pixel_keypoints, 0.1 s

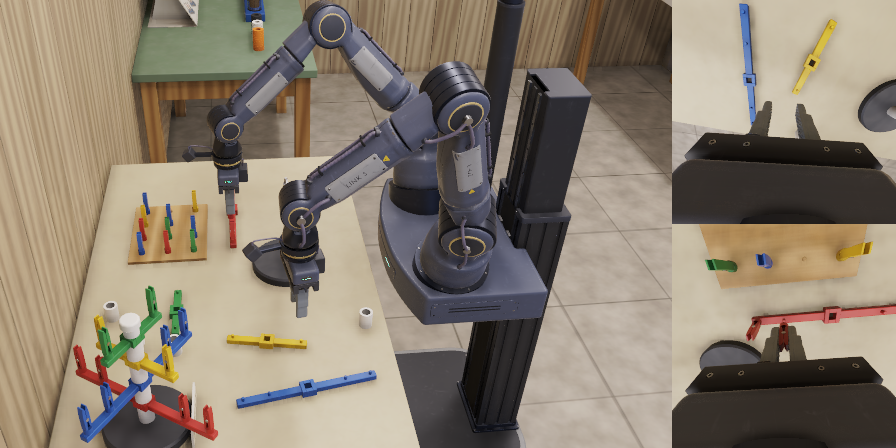R -253 -41 1737, -3 81 59, -13 -59 80, 12. L -70 149 1361, -3 81 59, -28 -57 77, 34. Base. Camera 1071, 3 -81 -59

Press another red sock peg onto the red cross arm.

R393417505395483507395476502 L462542500
